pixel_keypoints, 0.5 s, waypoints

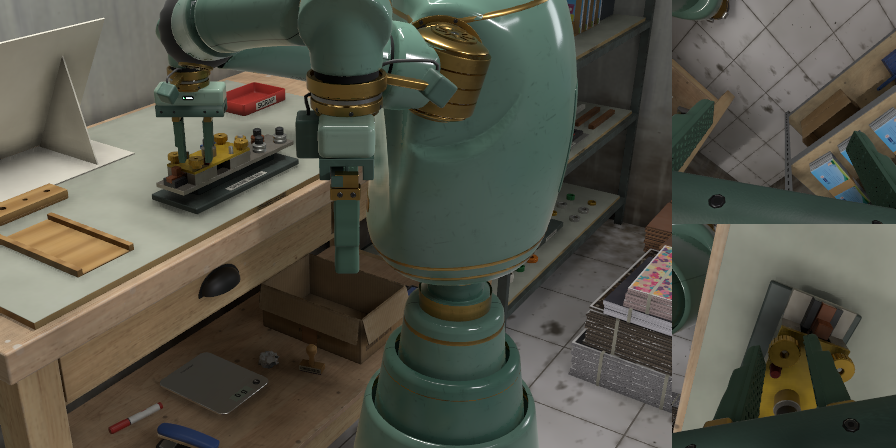R -237 -117 1475, 1 90 43, -100 0 2, 33. L 11 5 823, 1 90 43, -1 43 -90, 110. Base. Camera 638, -1 -90 -43

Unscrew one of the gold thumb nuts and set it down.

R354292500364403486355388514 B500500500
